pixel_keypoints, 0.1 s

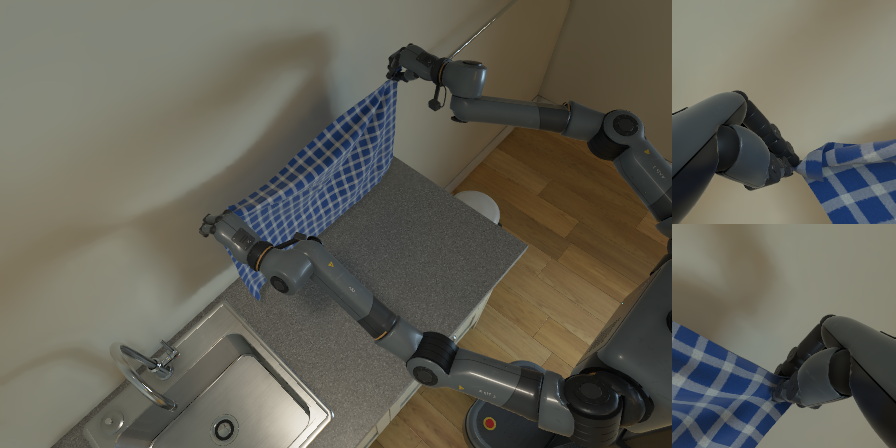R 149 -387 1210, -40 5 92, -64 -73 -24, 0, tips 15 41 125, 24 51 125, 6 53 126, -13 47 121. L -268 2 1033, -68 -7 73, 50 69 53, 0, tips 13 -44 123, 23 -47 124, 6 -50 126, -13 -47 121. Camera 2276, -11 -50 -86

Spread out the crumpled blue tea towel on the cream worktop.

R582251500t507538481i498479490m500486493r500500500 L408506500t509468483i498518491m500513493r500500500
